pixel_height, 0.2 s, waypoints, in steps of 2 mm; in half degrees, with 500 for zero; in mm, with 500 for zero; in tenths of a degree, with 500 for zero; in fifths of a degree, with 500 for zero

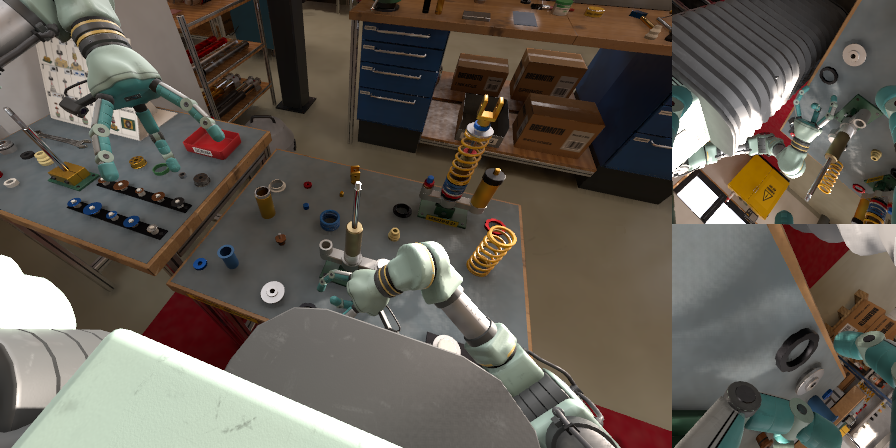R -9 598 238, -68 73 -5, -73 -68 -4, 70, tips 0 28 102, 43 25 146, -44 25 146. L -252 262 342, 41 74 -54, -45 68 59, 142, tips 0 82 147, 71 -41 147, -71 -41 147. Base. Head 19 51. Camera 1366, 0 78 63, 100 0 0

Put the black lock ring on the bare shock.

R316315365500497500501t500500499i500500500m500500500 L168155552500501500500 B500499500 E499500
